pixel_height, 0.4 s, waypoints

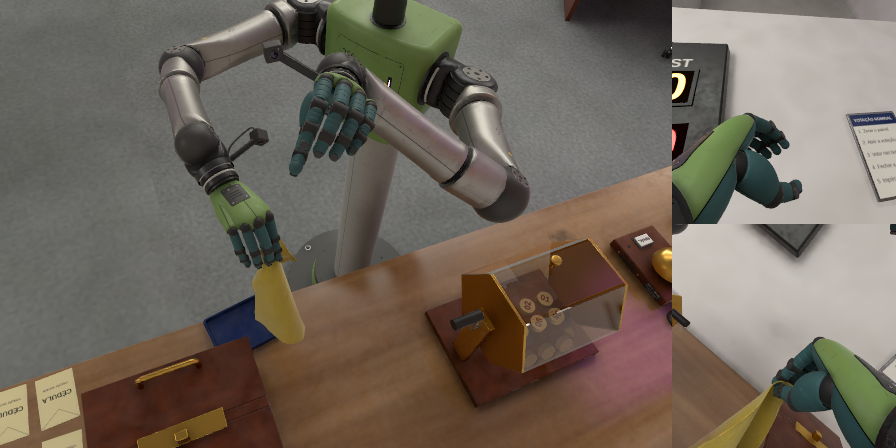R -63 707 419, 34 82 -46, 50 -57 -65, 0, tips 15 43 124, 22 53 126, 5 49 126, -12 47 122, -28 49 109. L -9 394 363, -30 19 -94, -26 93 27, 44, tips 15 -17 125, 21 -76 125, 4 -76 125, -13 -77 122, -27 -79 109. Camera 1094, 5 82 57, 100 -6 0

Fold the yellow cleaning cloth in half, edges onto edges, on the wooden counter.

R270255385500500500500t507543473i495471485m500487493l500500500 L303152700500500500499t500500499i500500500m500500500r500500500l500500500
